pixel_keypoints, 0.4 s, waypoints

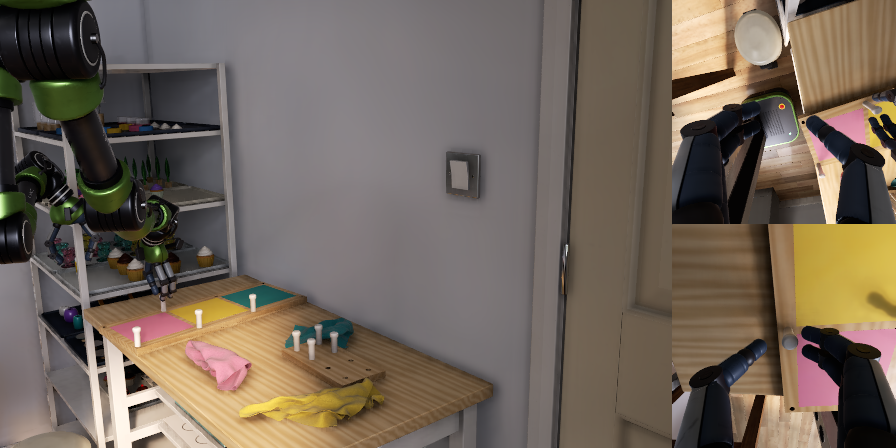R -461 178 1747, 10 95 28, 70 14 -70, 38, tips 0 -28 145, 12 27 146, -12 27 147. L -663 83 1683, 2 98 21, 96 -8 27, 50, tips 0 34 145, 12 -34 147, -12 -34 146. Base. Camera 1383, -3 -98 -21

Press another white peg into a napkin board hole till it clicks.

R323508474326572474336579472t500500500i500500500m500499500 L235477501253545500227548502t500494500i500507500m500507500 B500500500
